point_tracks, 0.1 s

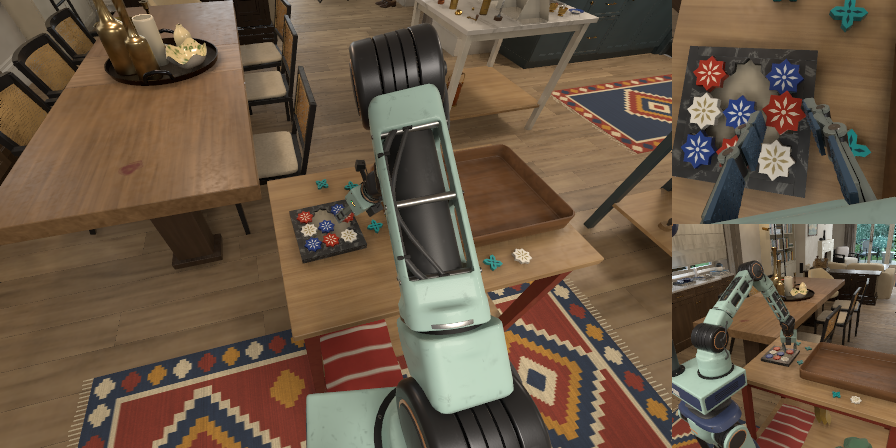R 38 -33 935, -29 27 92, 81 -45 38, 48. Base. Camera 762, 0 -65 -76
0: (361.9, 198.9, 0.824)
1: (338.4, 217.1, 0.921)
2: (356.2, 207.4, 0.948)
base: (0.000, 0.000, 0.000)

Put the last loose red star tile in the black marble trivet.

0: (360.1, 202.2, 0.826)
1: (337.6, 220.0, 0.923)
2: (352.4, 211.0, 0.947)
